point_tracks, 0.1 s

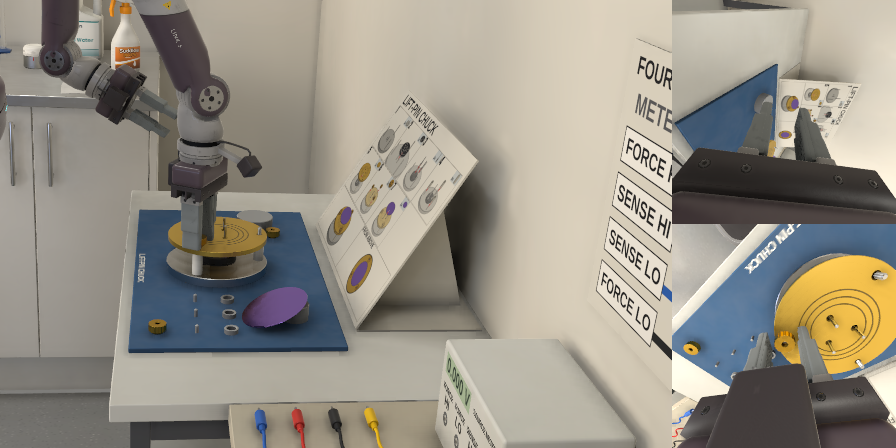R -210 19 1491, -8 93 35, 31 -31 90, 34. L -312 -189 1806, 85 51 11, 52 -79 -33, 30. Base. Camera 642, 8 -93 -35
0: (199.8, 160.2, 1.449)
1: (189.4, 241.2, 1.467)
2: (205.0, 229.9, 1.515)
10: (109.1, 86.5, 1.793)
11: (172.2, 109.7, 1.798)
12: (159.8, 131.9, 1.814)
base: (0.000, 0.000, 0.000)

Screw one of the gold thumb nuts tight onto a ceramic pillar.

0: (199.4, 160.1, 1.449)
1: (197.7, 242.0, 1.465)
2: (196.4, 229.0, 1.515)
10: (109.0, 86.5, 1.793)
11: (172.1, 109.7, 1.798)
12: (159.7, 131.9, 1.814)
